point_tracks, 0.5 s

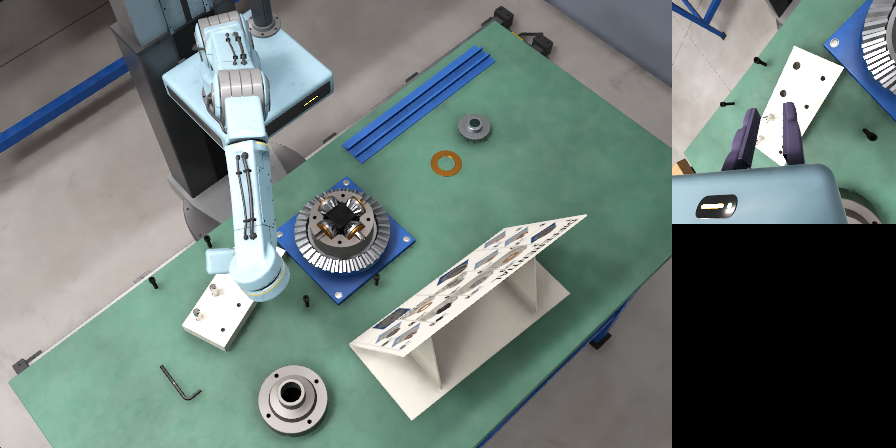R -175 56 1476, -25 -12 96, 97 -6 24, 28. Base. Camera 1453, -4 -49 -87
0: (252.5, 262.9, 1.361)
1: (230.9, 253.1, 1.470)
2: (255.8, 251.4, 1.482)
base: (0.000, 0.000, 0.000)

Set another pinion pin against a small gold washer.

0: (253.6, 275.1, 1.378)
1: (221.1, 262.5, 1.475)
2: (244.2, 254.5, 1.492)
